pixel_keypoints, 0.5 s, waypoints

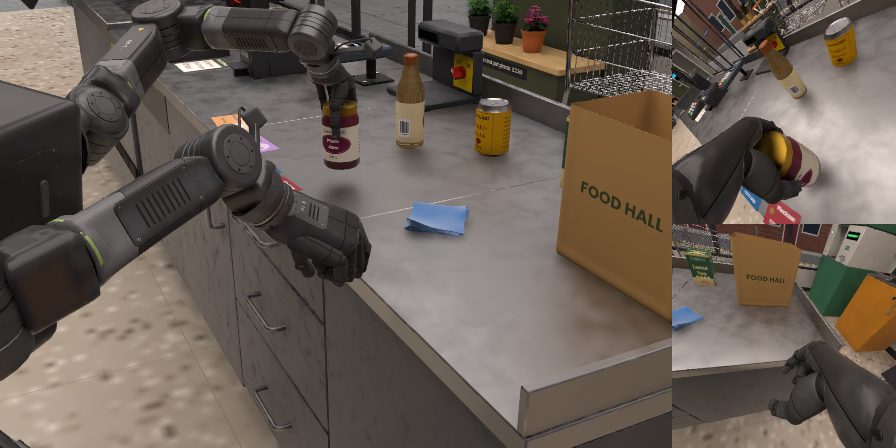R -4 55 963, 7 65 76, 99 2 -11, 27, tips 15 18 125, 15 76 125, 6 44 74, -10 40 66, -21 39 59. L 11 -186 1497, 3 91 41, -29 40 -87, 63, tips 15 -11 124, 21 -89 125, 4 -90 125, -13 -83 122, -28 -84 110. Camera 568, -2 -91 -42

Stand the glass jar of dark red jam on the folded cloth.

R488469500475566500517567499t500500500m500500499r500500500l501500500 L567266404559377411572359405t503465492i499525498m501512499r500501500
